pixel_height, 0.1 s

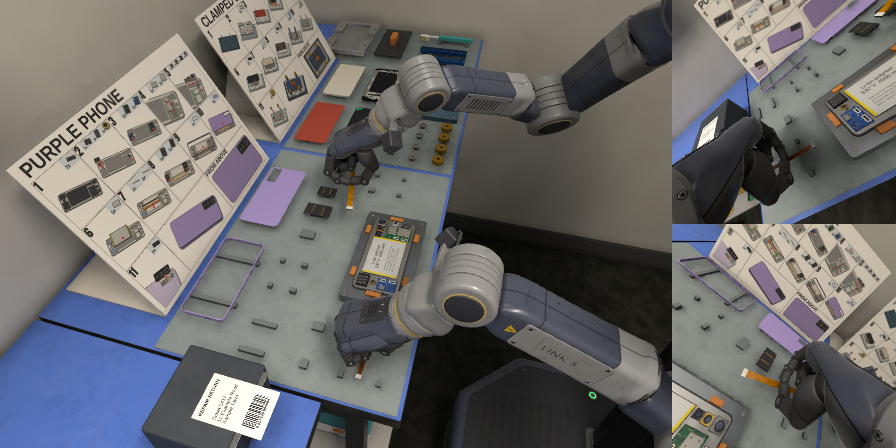R 10 577 679, 0 100 0, -97 0 26, 0, tips 18 40 105, 20 51 107, 7 45 64, -10 42 57, -22 42 52. L 27 618 362, 0 100 0, 96 0 -28, 0, tips 18 -39 106, 20 -50 108, 7 -45 64, -10 -42 57, -22 -41 52. Base. Camera 636, -2 71 71, 100 3 0

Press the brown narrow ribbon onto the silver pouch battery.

Rt500503499i500497498m500500500r500500500l501499500 L366344025t500496498i500503498m500500500r500500500l500500500 B500500500
